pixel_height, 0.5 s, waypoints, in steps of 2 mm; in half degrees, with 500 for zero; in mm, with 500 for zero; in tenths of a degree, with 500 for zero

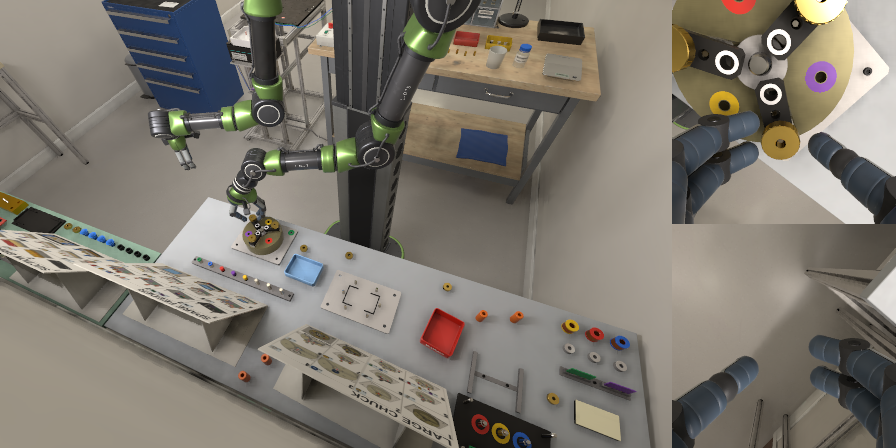R -605 846 915, 1 100 0, 34 0 -94, 34, tips 0 -26 146, 12 25 147, -12 25 146. L -329 866 656, 0 100 1, -96 0 -27, 32, tips 0 25 145, 12 -25 146, -12 -24 147. Base. Camera 1808, -4 81 58, 100 4 0

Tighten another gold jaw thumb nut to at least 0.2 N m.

R189161481500500500501t500499500i500500500m500499500 L251216471501426499501t500499500i500500500m500500500 B500500500
